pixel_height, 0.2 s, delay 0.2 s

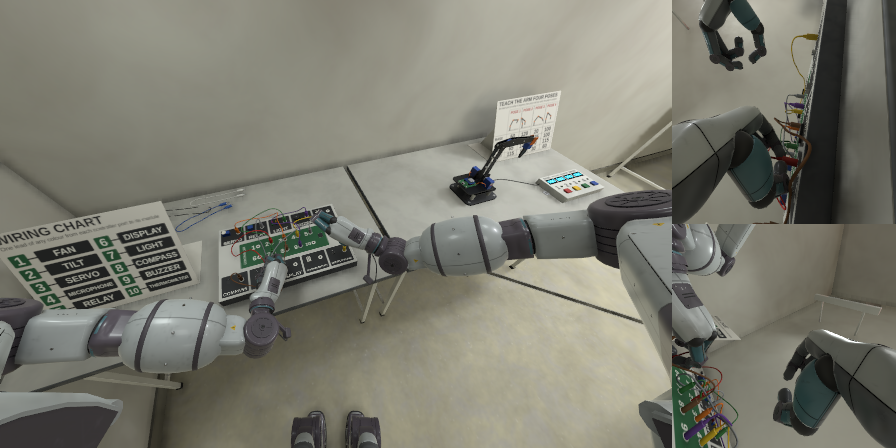R -55 540 447, -68 33 65, -53 -84 -13, 6, tips 24 39 133, 26 77 135, 9 54 93. L -239 673 365, -55 53 64, -47 44 -76, 0, tips 22 -46 133, 27 -69 135, 9 -56 79. Base. Head 0 51. Camera 740, 0 78 63, 100 0 0

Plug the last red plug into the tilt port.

R317221201500500500501t500500500i500500500m500500500 L265267056500500500500t505483491i504518490m500501500 B500500500 E500499
